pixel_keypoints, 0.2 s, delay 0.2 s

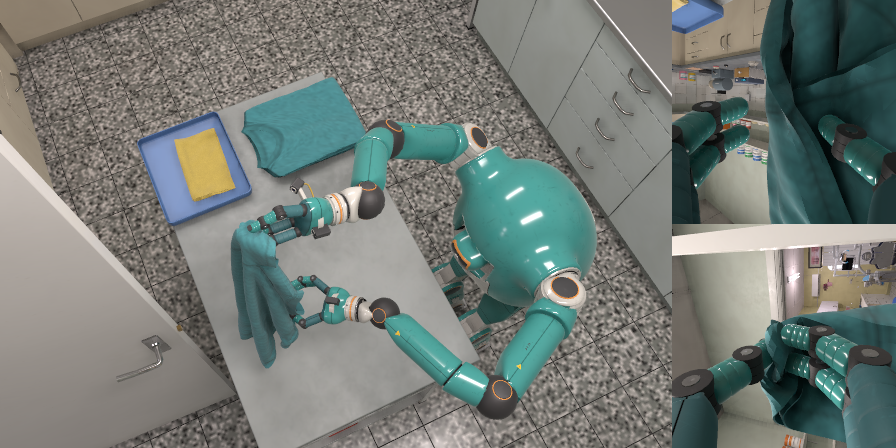R -144 12 1122, -87 24 -43, -27 50 82, 1, tips 0 -12 144, 12 6 144, -12 6 144. L -102 183 1540, -90 -9 42, -26 88 -38, 52, tips 0 35 145, 12 -34 147, -12 -34 147. Base. Camera 1794, -1 -40 -92

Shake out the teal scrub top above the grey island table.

R478485500419505501418512498t500522488i500487493m500487494 L494619507446627508454590506t500499500i500501500m500501500 B500500500
